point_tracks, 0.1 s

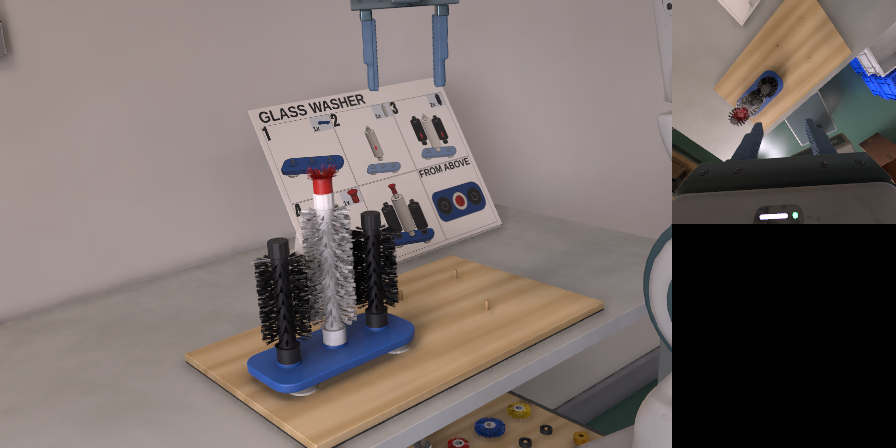R 76 -159 820, 7 95 29, 100 -6 -4, 60. Camera 434, -7 -95 -29
0: (400.6, -41.2, 0.784)
1: (368.2, 78.4, 0.821)
2: (442.3, 73.6, 0.818)

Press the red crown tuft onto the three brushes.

0: (428.5, -46.2, 0.785)
1: (395.2, 73.6, 0.822)
2: (469.3, 68.5, 0.819)
